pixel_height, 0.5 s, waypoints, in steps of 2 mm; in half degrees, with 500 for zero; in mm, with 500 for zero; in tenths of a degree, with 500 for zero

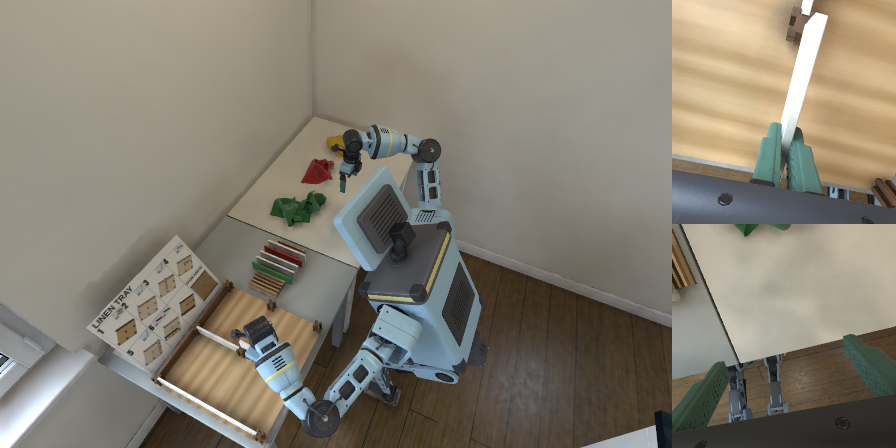R 97 1071 1134, 0 100 0, 45 0 89, 110. L -204 1271 462, -4 100 2, 42 0 91, 7. Base. Camera 2191, 3 77 64, 100 -4 0

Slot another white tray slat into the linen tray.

R348180560 L263356453500500500493 B500500500
